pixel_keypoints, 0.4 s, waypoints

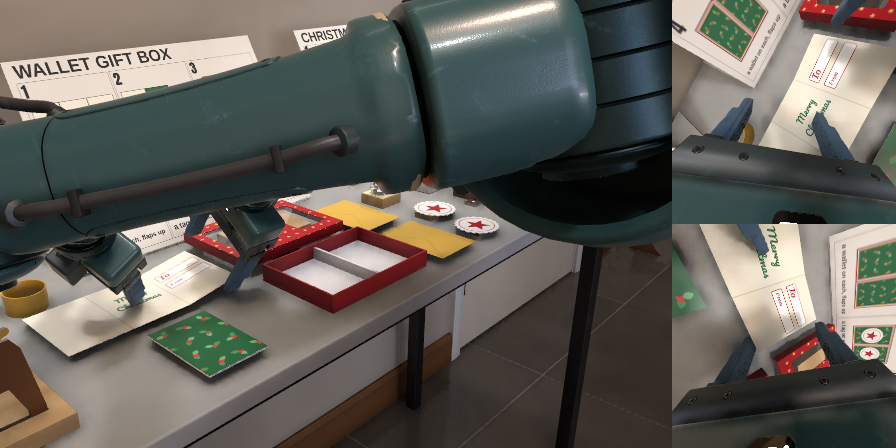R -153 38 854, -41 61 67, -59 -74 31, 80. L -272 57 807, -12 40 91, 80 59 -15, 80. Base. Camera 398, -1 -93 -37

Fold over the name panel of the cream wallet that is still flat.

R415418503392563485355472493 L252511501305611500241533501 B500500500
